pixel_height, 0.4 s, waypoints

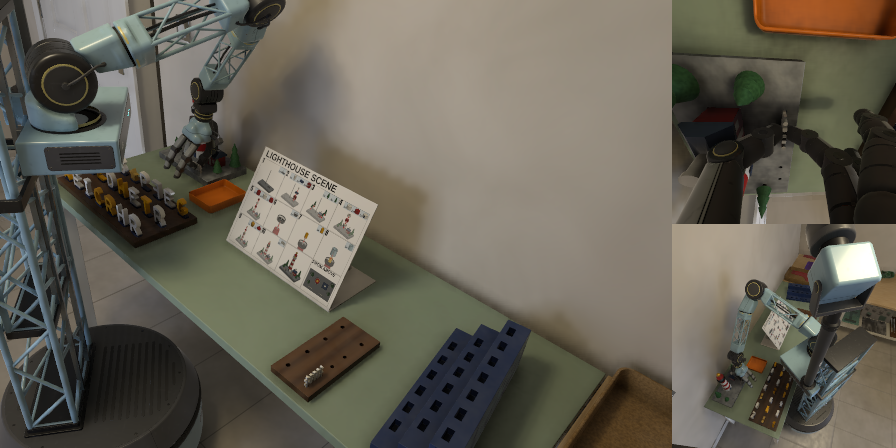R -412 897 1739, -18 98 7, -68 -7 -73, 0, tips 0 -12 175, 30 99 174, 0 10 178, -30 99 174. Base. Camera 951, 4 54 84, 100 -8 0

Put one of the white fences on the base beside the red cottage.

R196162054500499500509t500494499i500500500m500505499r500500500 B500500500
